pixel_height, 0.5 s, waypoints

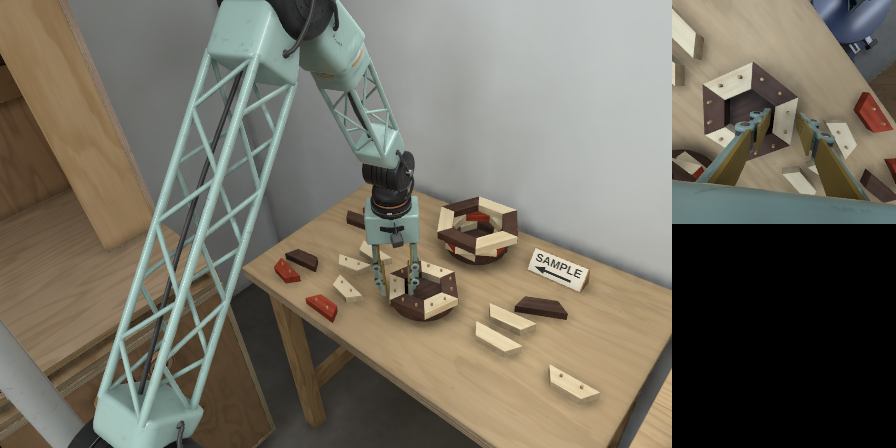R 44 868 885, 0 100 0, -100 0 9, 53. Base. Camera 927, -8 60 80, 99 13 0

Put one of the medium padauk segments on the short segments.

R393275089500497500500 B500500500
